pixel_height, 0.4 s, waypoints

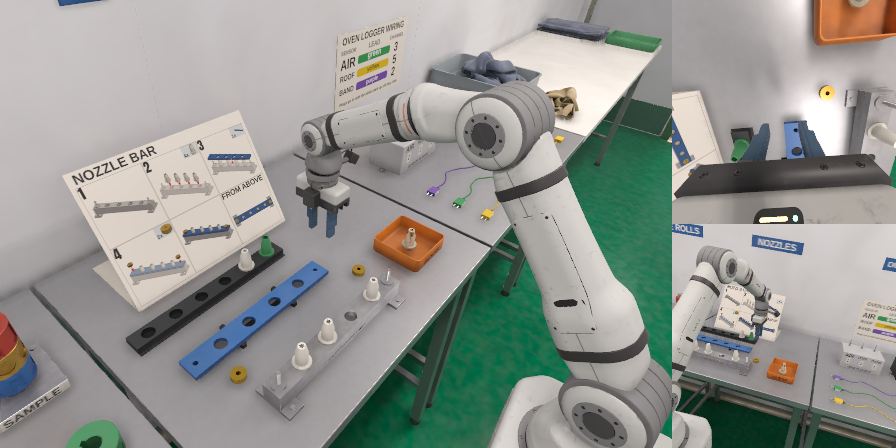R -5 610 774, 1 100 0, 78 -1 -63, 40. Base. Camera 716, 3 61 79, 100 -4 0

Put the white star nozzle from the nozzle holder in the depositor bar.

R244241091500500501500 B500500500
